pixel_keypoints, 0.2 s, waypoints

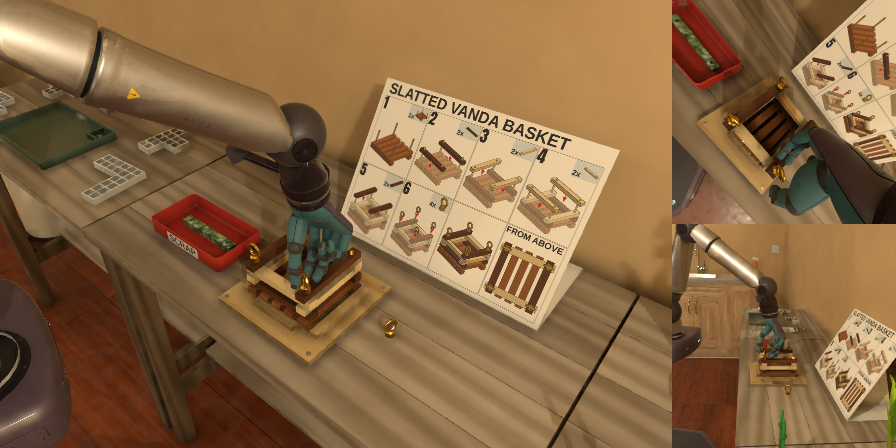R -47 76 809, -16 97 20, 43 -12 89, 36, tips 15 21 124, 24 73 125, 6 72 125, -10 41 66, -22 39 60. Base. Camera 672, -1 -79 -61

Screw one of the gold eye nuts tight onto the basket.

R456456502468583494467567505t500500500i500500500r500500500l500500499 B500500500
